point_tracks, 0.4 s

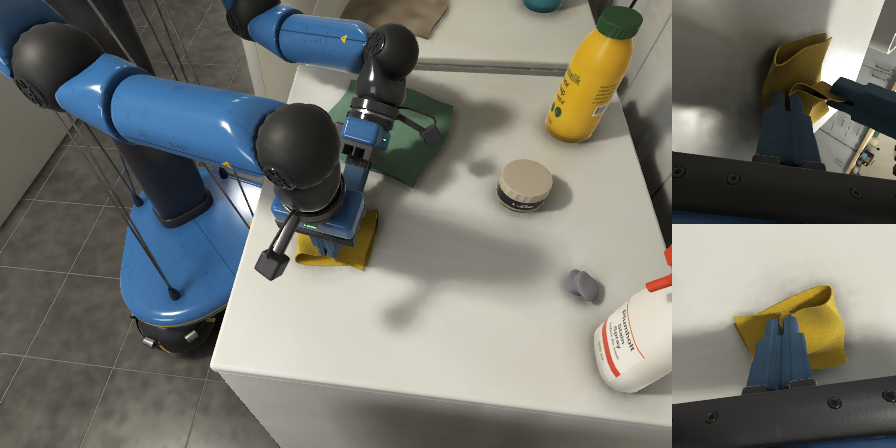R -8 27 612, 11 43 89, -94 -24 24, 3. L 15 -24 667, -28 95 14, -28 6 -96, 3. Camera 554, -5 -57 -82
0: (315.1, 200.2, 0.505)
1: (337.0, 245.3, 0.610)
2: (320.7, 241.0, 0.615)
10: (368.8, 125.4, 0.649)
11: (343.0, 206.9, 0.656)
12: (347.1, 206.5, 0.677)

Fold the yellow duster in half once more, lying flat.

0: (323.7, 208.6, 0.506)
1: (350.2, 253.2, 0.608)
2: (332.4, 249.0, 0.616)
10: (367.9, 126.9, 0.651)
11: (342.8, 208.3, 0.660)
12: (346.4, 207.6, 0.679)
